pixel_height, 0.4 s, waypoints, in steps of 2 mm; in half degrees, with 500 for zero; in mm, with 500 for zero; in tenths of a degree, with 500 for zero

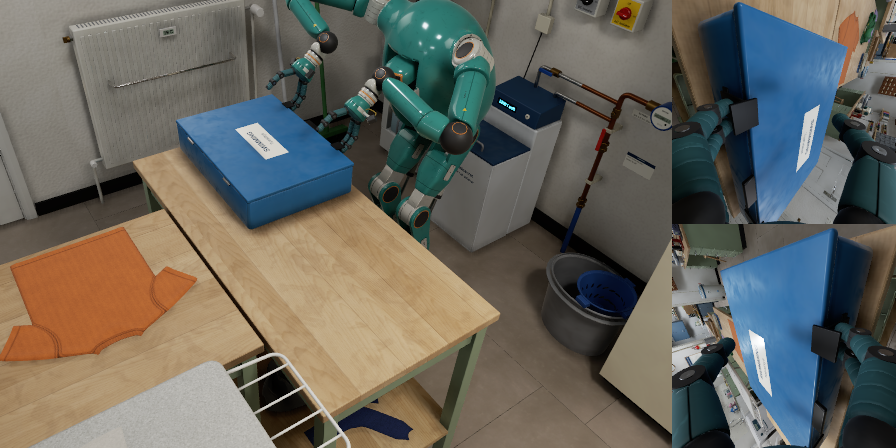R -143 973 1816, -63 64 -43, 53 76 36, 110, tips 0 -64 145, 12 63 146, -12 63 146. L 30 973 1567, -63 64 -43, -53 -77 -36, 110, tips 0 64 145, 12 -62 146, -12 -63 146. Base. Camera 1925, 3 64 77, 100 -4 0

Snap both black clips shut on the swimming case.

R279095476499500501500t500500500i500500500m500500500 L330136477500500500499t500499500i500499500m500500500 B500500500
